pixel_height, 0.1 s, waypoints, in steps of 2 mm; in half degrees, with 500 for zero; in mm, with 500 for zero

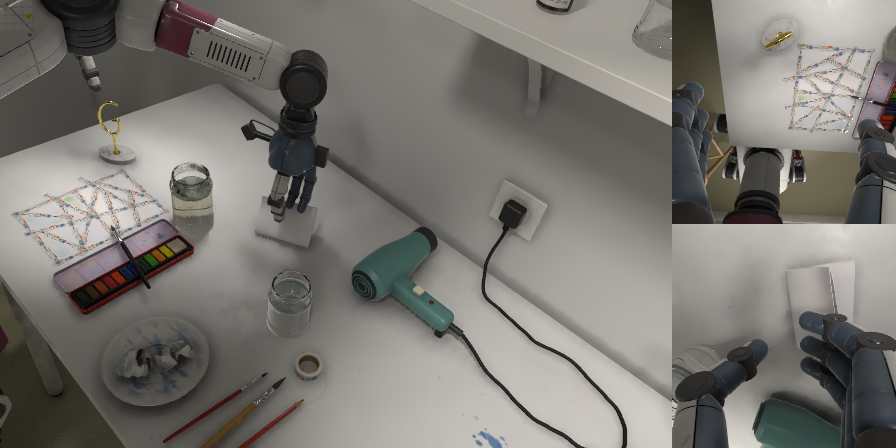R -7 654 727, -5 99 -14, 35 15 93, 27, tips 0 -23 145, 23 22 147, 0 22 147, -23 21 147. L -389 506 875, 0 100 0, 72 0 -70, 126, tips 0 76 145, 23 -74 147, 0 -74 147, -23 -74 147. Camera 1481, 9 68 73, 99 -13 0

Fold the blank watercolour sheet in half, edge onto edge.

R289198415486500506501t500500500i500500500m500500500r500500500 L070062487500500500500
